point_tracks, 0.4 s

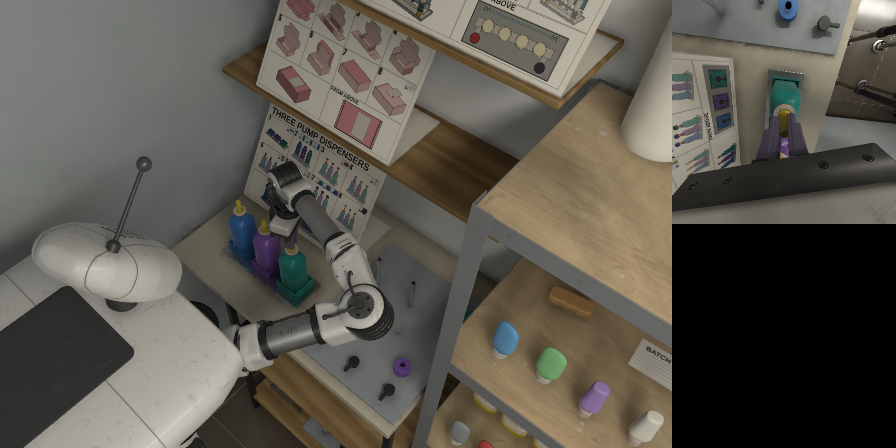R -109 43 1530, 0 63 78, -37 72 -58, 11. Base. Camera 1423, -1 -63 -78
0: (287.5, 208.8, 1.437)
1: (293.1, 235.9, 1.539)
2: (287.9, 245.2, 1.521)
base: (0.000, 0.000, 0.000)

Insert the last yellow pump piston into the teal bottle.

0: (287.9, 211.7, 1.445)
1: (292.5, 240.1, 1.544)
2: (289.1, 246.1, 1.533)
